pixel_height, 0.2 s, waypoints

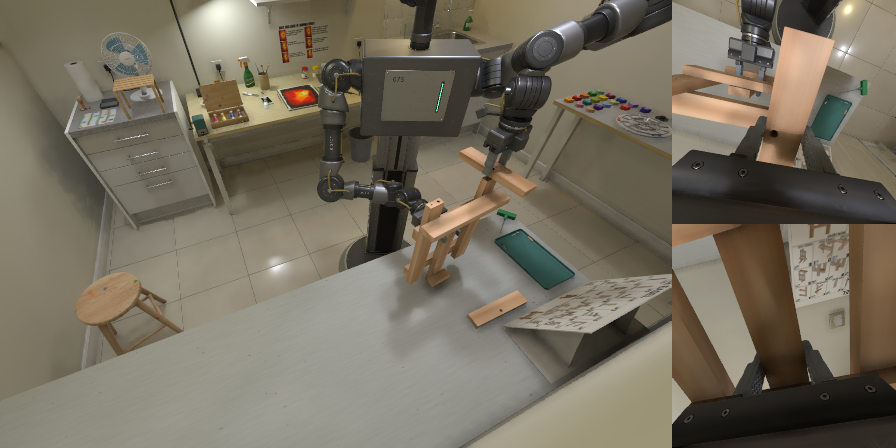R 345 724 632, 50 -2 -86, 86 0 50, 48. L 430 513 695, 0 100 0, 86 0 50, 47. Base. Camera 975, -1 73 69, 100 2 0

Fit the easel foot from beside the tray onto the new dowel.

R449235246501500501490 L492167461501500500490 B500500500
